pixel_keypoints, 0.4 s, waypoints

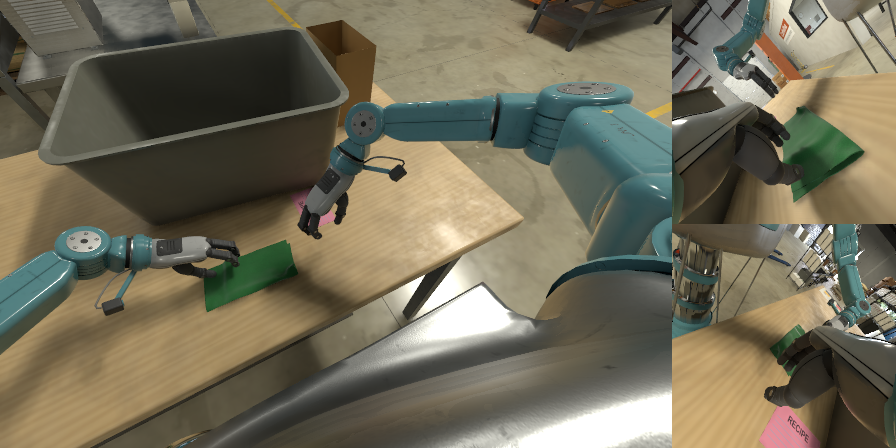R -19 4 586, 1 58 82, -80 50 -35, 39, tips 16 20 124, 21 73 125, 4 73 125. L -243 92 591, 35 43 84, -87 48 11, 43, tips 15 -17 124, 21 -76 125, 4 -74 125. Head -27 55. Camera 565, 0 -57 -82

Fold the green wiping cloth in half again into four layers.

R488444497500493497480511501t500500500i500500500m500500500 L353520474381565475403548486t500496500i500505500m500503500
